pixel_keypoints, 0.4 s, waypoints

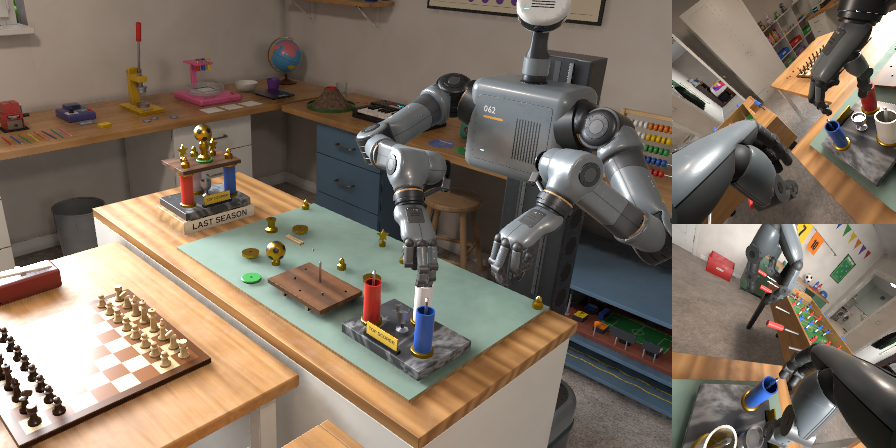R 171 97 1272, -2 93 37, 13 37 -92, 60, tips 16 9 124, 27 84 125, 6 85 124, -13 40 67. L 325 94 1158, -2 92 40, 89 -17 43, 20, tips 17 -29 123, 25 -65 125, 6 -65 124, -13 -40 67. Base. Camera 799, 2 -91 -40

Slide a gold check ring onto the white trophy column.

R559470604545533598568555607t500500500i500500500m500500500r500500500 L682486500681571500664577500t500501500i500500500m500501500r500500500 B500500500
